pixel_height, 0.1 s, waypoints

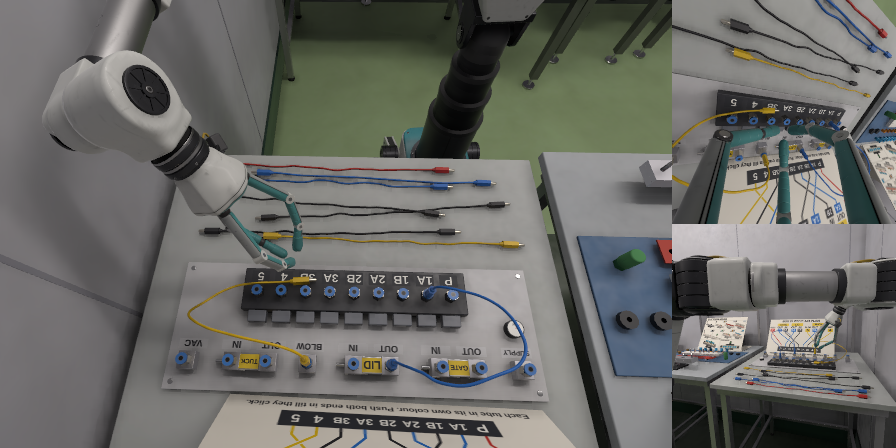R -80 518 199, 46 86 -22, 84 -50 -23, 15, tips 0 -14 200, 12 7 199, -12 7 199. Base. Camera 654, -1 90 43, 100 1 0

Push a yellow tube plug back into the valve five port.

R273256113513521486498t500501499i499500500m501500500 B500500500
